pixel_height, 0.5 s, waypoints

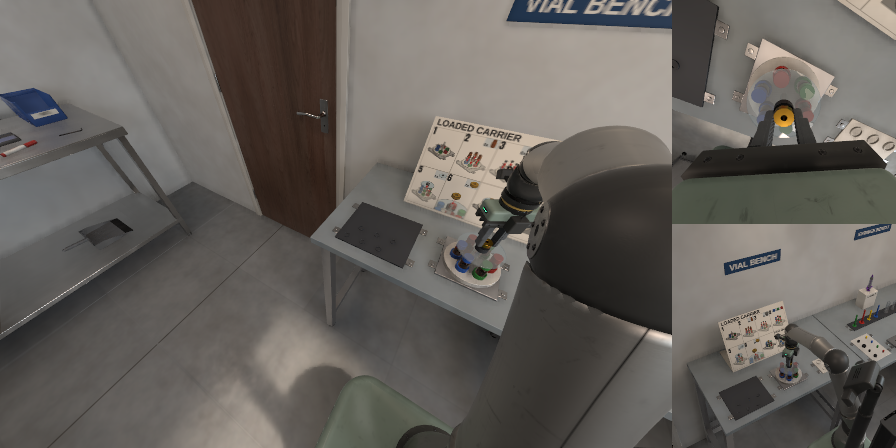R 386 443 363, 0 100 0, 100 0 -2, 27. Base. Camera 557, 0 72 69, 100 0 0

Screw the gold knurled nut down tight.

R487240115500562500491 B500500500
